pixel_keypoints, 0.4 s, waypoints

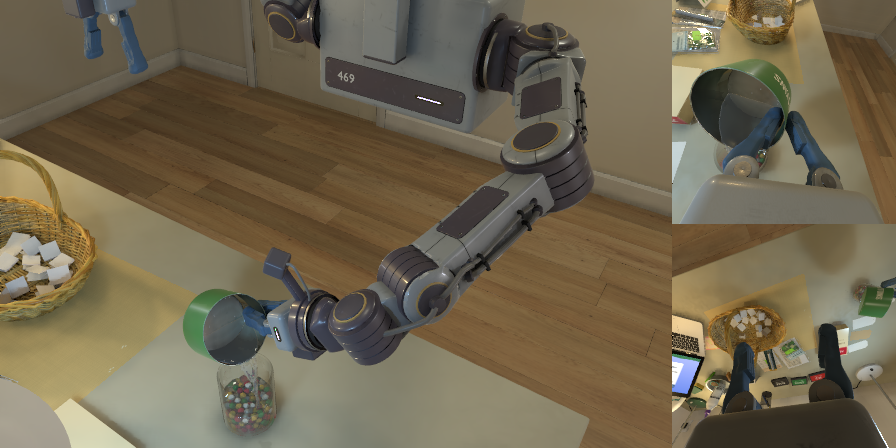R -285 -216 786, -1 80 59, 82 34 -46, 72. L -96 111 763, -71 2 70, 65 -37 67, 2. Base. Camera 1433, 1 -81 -59

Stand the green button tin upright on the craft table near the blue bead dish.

R258119499 L482594479431623484420632488 B500500500
